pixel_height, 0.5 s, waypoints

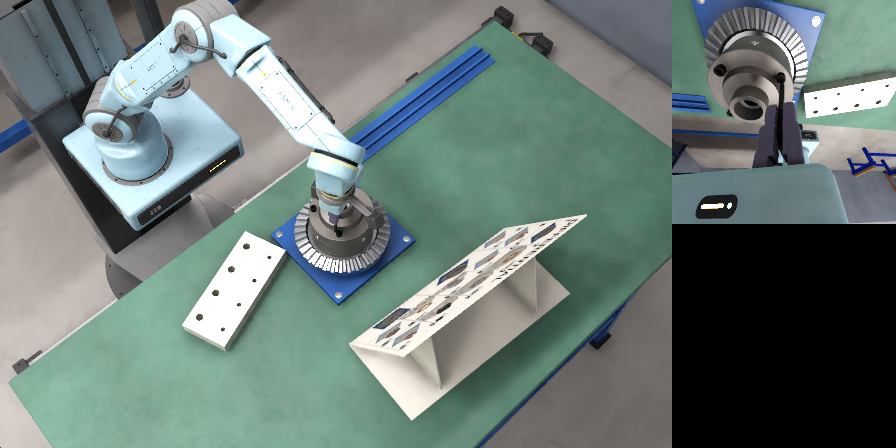R -50 1260 731, -5 100 0, -45 -2 -89, 5. Base. Camera 1453, -3 87 49, 100 4 0

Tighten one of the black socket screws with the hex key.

R335216191500519501495
